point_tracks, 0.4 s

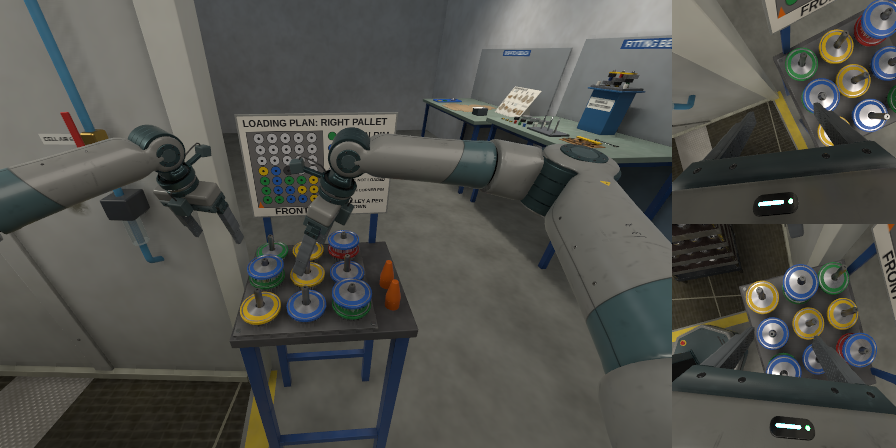R -58 66 633, -32 73 60, 34 -50 80, 108. L -299 26 696, 8 62 78, 97 13 -21, 108. Base. Camera 562, 0 -85 -53
0: (325.6, 212.2, 0.561)
1: (297.2, 269.6, 0.581)
2: (320.6, 236.8, 0.684)
10: (193.5, 200.7, 0.602)
11: (239.3, 236.8, 0.682)
12: (194.6, 229.7, 0.709)
base: (0.000, 0.000, 0.000)

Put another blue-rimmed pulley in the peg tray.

0: (324.9, 212.3, 0.561)
1: (296.7, 269.7, 0.582)
2: (320.2, 236.8, 0.684)
10: (193.0, 200.9, 0.603)
11: (239.0, 236.8, 0.683)
12: (194.3, 229.9, 0.710)
base: (-0.025, -0.025, -0.096)
